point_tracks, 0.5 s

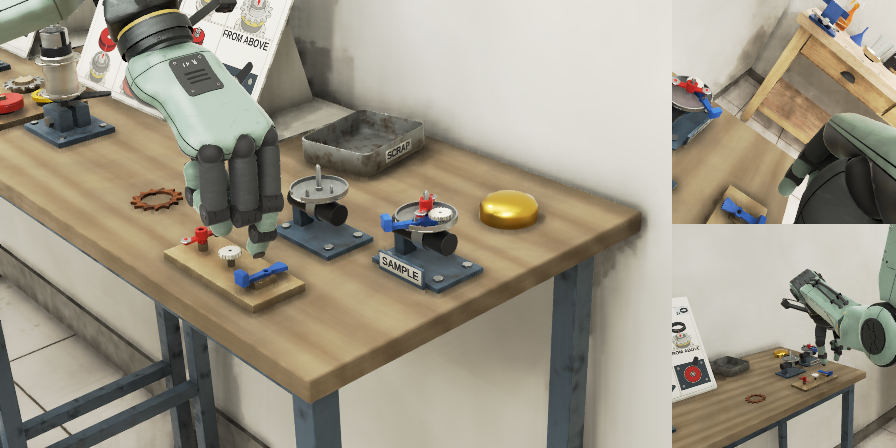R -86 4 949, 5 90 43, 62 31 -72, 20, tips 19 29 149, 20 83 150, 8 52 90, -13 49 80. Camera 484, -5 -90 -43
0: (224.1, 97.1, 0.897)
1: (224.9, 220.0, 0.963)
2: (250.0, 234.2, 0.934)
3: (0.019, 0.029, 0.149)
4: (0.020, 0.083, 0.150)
5: (0.008, 0.052, 0.090)
6: (-0.013, 0.049, 0.080)

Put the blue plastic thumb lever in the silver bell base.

0: (224.8, 119.8, 0.905)
1: (227.2, 241.3, 0.969)
2: (248.5, 253.6, 0.945)
3: (0.020, 0.032, 0.149)
4: (0.020, 0.080, 0.150)
5: (0.008, 0.053, 0.090)
6: (-0.013, 0.048, 0.080)
